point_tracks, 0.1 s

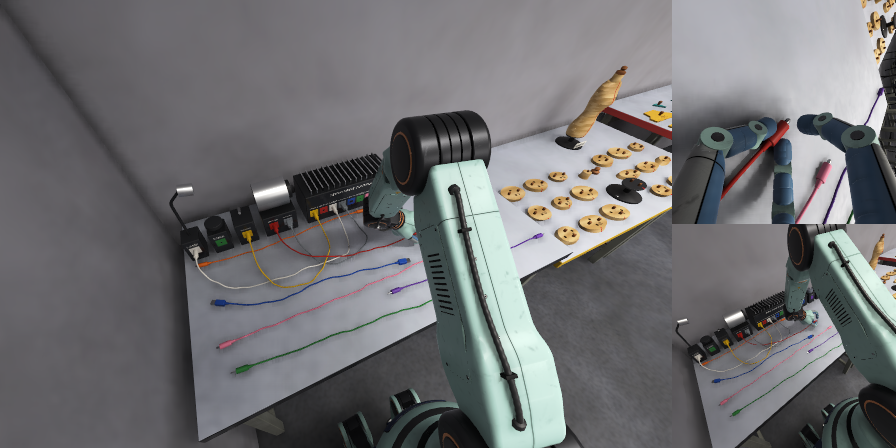R 280 20 867, 69 21 70, 66 23 -72, 20, tips 0 -17 147, 20 11 147, -12 6 147. Base. Camera 681, 0 -67 -75
0: (400.9, 221.3, 0.784)
1: (414.1, 227.6, 0.882)
2: (424.7, 230.5, 0.853)
3: (0.000, -0.017, 0.147)
4: (0.020, 0.011, 0.147)
5: (-0.012, 0.006, 0.147)
base: (0.000, 0.000, 0.000)

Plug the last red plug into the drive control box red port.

0: (401.6, 220.1, 0.778)
1: (414.8, 226.4, 0.876)
2: (425.2, 229.2, 0.848)
3: (0.000, -0.017, 0.148)
5: (-0.012, 0.004, 0.146)
